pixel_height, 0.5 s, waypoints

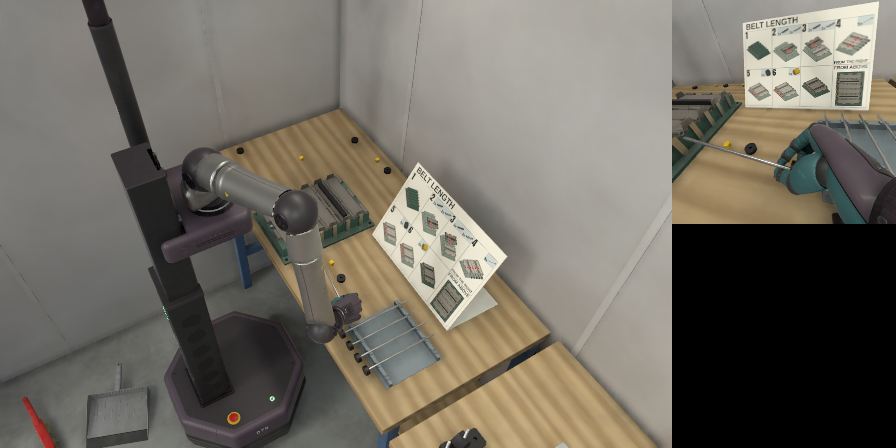R 19 1430 953, -26 74 62, 92 -1 39, 0, tips 15 40 124, 17 55 125, 7 44 66, -10 41 59, -22 41 54. Base. Camera 1488, 0 75 66, 100 -1 0

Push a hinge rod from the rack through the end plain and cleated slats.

R336293058500487500500t501506498i501495498m500500501r500500500l500500500 B500500500
